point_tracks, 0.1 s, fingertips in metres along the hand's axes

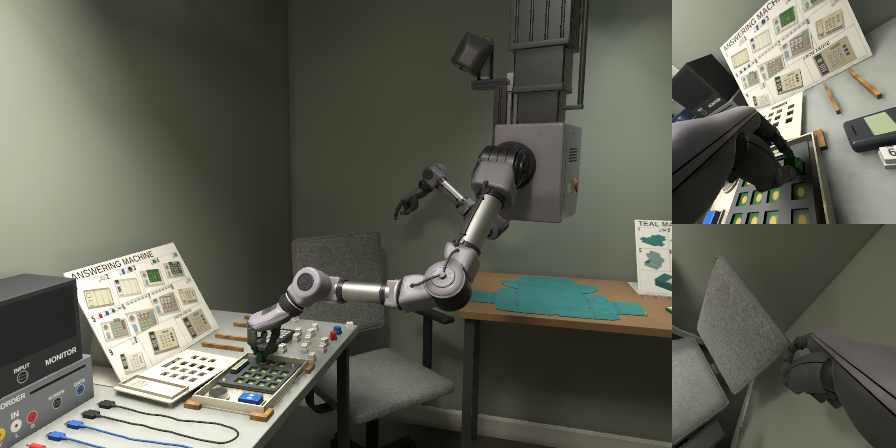R 311 -21 2139, 1 99 14, -83 -7 55, 0, tips 33 78 94, 26 110 121, 5 40 64, -11 37 59, -27 36 54. L -188 318 1274, -14 97 19, 99 14 3, 2, tips 14 -34 125, 21 -58 126, 5 -44 66, -12 -41 59, -27 -39 54. Base. Camera 543, -1 -99 -14
0: (409.7, 189.3, 2.122)
1: (411.5, 218.0, 2.134)
2: (407.1, 217.7, 2.145)
3 thumb: (0.033, 0.078, 0.094)
4 index: (0.026, 0.110, 0.121)
5 middle: (0.005, 0.040, 0.064)
6 ring: (-0.011, 0.037, 0.059)
7 little: (-0.027, 0.036, 0.054)
10: (265.4, 305.0, 1.252)
11: (264.3, 350.9, 1.274)
12: (255.5, 349.7, 1.274)
13 thumb: (0.014, -0.034, 0.125)
14 index: (0.021, -0.058, 0.126)
15 middle: (0.005, -0.044, 0.066)
16 ring: (-0.012, -0.041, 0.059)
17 little: (-0.027, -0.039, 0.054)
base: (0.000, 0.000, 0.000)

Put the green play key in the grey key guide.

0: (409.7, 189.3, 2.122)
1: (411.4, 218.0, 2.134)
2: (407.1, 217.7, 2.145)
4 index: (0.027, 0.110, 0.121)
10: (264.8, 306.3, 1.252)
11: (263.6, 351.9, 1.275)
12: (255.6, 350.9, 1.275)
13 thumb: (0.016, -0.042, 0.123)
14 index: (0.020, -0.050, 0.124)
16 ring: (-0.011, -0.041, 0.059)
17 little: (-0.027, -0.038, 0.055)
